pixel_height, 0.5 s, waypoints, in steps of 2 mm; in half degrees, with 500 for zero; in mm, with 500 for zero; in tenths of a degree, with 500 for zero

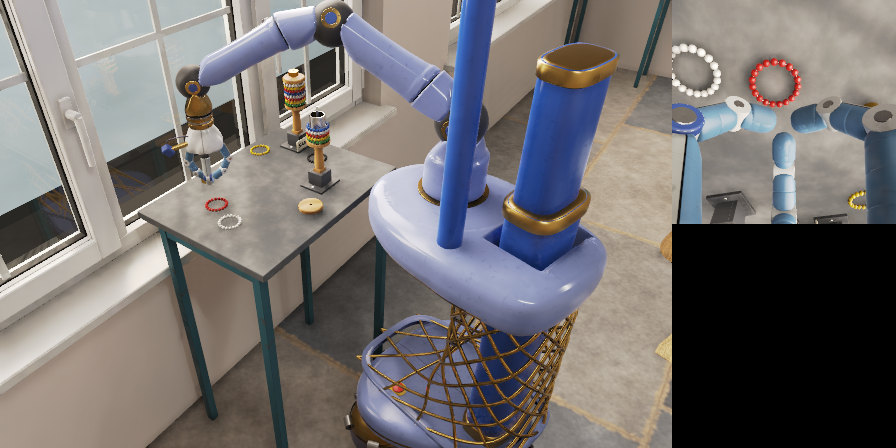R -319 739 1173, 0 100 0, -16 0 99, 14, tips 0 -15 133, 13 7 132, -13 7 133. Base. Camera 1609, -1 60 80, 100 2 0

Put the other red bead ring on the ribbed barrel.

R212187426500516500512t500493500i507504500m493504500 B500500500
